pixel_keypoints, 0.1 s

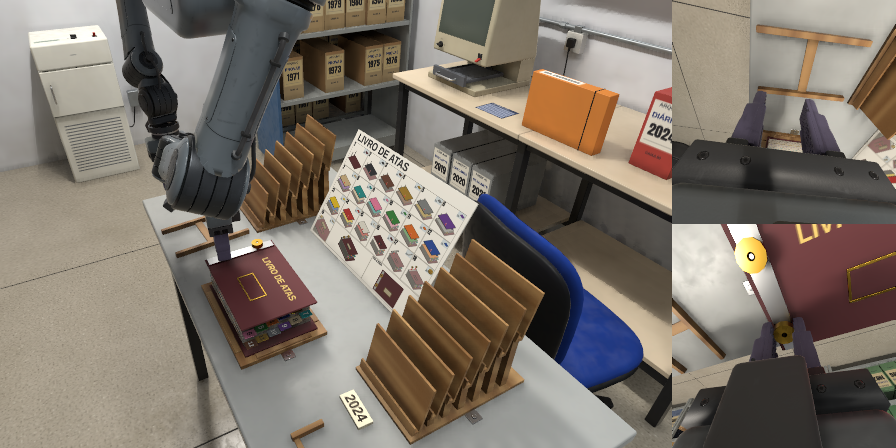R -250 59 1085, 0 83 56, 33 53 -78, 23. L -398 -102 1229, 7 89 45, 88 -27 40, 41. Base. Camera 773, 0 -82 -57

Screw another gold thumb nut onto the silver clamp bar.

R380470501389535493385542509 L331369500 B500500500
